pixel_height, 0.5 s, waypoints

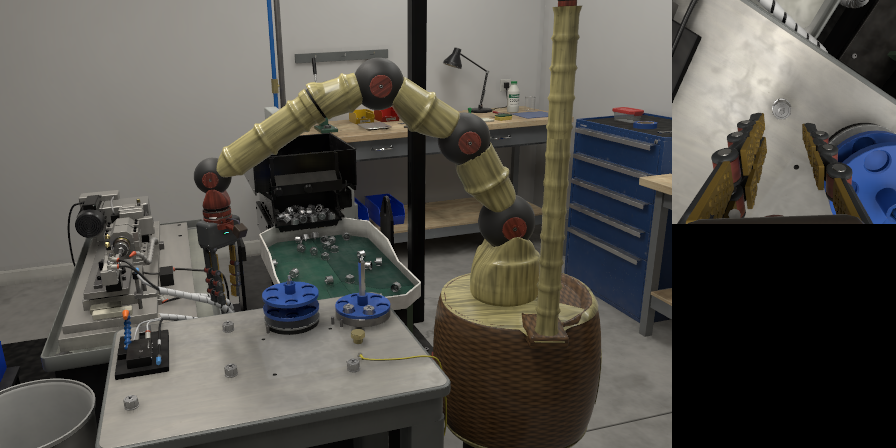R -282 588 1341, 1 100 0, 66 -1 75, 38. Base. Camera 690, -1 31 95, 100 4 0

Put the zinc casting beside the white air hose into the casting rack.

R226316035500502501500 B500500500
